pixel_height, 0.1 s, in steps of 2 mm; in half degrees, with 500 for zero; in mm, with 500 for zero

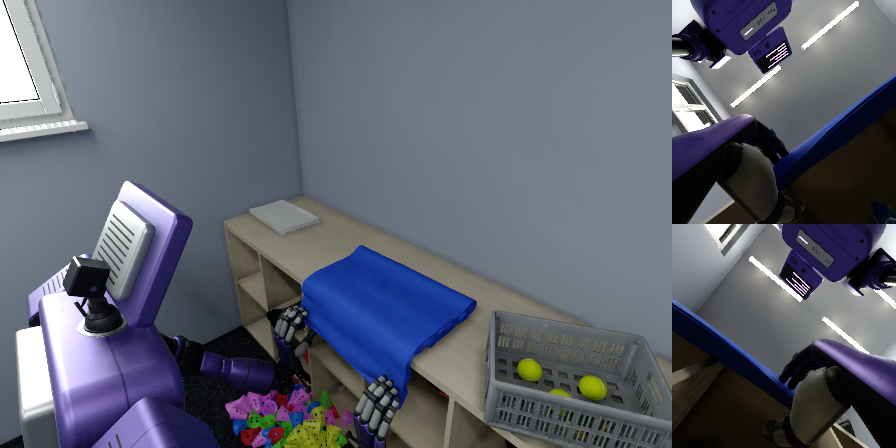R 144 1115 961, 64 -57 51, -44 -82 -36, 85, tips 26 26 218, 37 138 219, 7 138 219, -22 138 213, -48 142 191. L -163 1111 1341, 63 -58 52, 45 82 37, 86, tips 26 -25 217, 37 -138 219, 7 -138 219, -22 -139 213, -48 -143 191. Camera 1757, -2 43 90, 100 4 0

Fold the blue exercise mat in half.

R389387321499500501499t500502500i500499500m500500500r500496500l500496500 L309318324499500501499t500498500i500501500m500501500r500504500l500505500
